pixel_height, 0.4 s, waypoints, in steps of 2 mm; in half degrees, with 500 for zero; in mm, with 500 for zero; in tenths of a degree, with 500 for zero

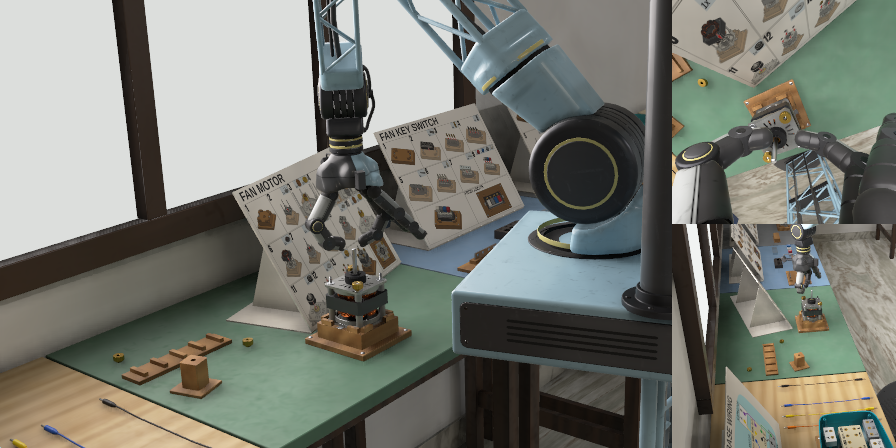R -1 556 1723, 0 100 -1, 93 0 38, 26, tips 0 -26 158, 30 125 157, 0 23 160, -30 124 157. Base. Camera 1524, -2 29 96, 100 6 0

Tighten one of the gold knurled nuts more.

R352267462501500501501t500500499i500500500m500500500r500500500 B500500500
